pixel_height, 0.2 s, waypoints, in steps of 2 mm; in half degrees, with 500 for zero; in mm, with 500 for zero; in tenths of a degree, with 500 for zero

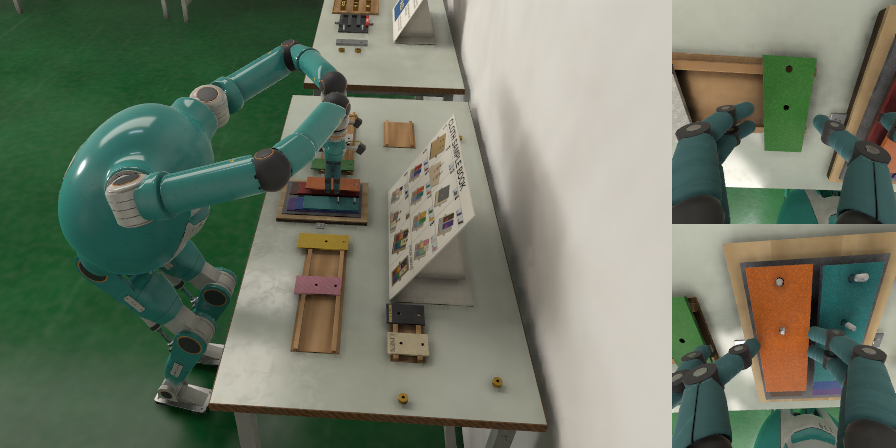R 2 912 1280, -2 100 0, -7 0 -100, 51, tips 0 -35 145, 12 33 146, -12 33 146. L 0 922 1425, 0 100 0, -6 0 -100, 65, tips 0 42 145, 12 -41 147, -12 -40 147. Base. Camera 1813, 1 64 77, 100 -1 0

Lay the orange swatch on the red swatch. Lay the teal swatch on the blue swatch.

R332182448500500500485t500511498i500492499m500492499 L332156446500500500501t500500500i500500500m500500500
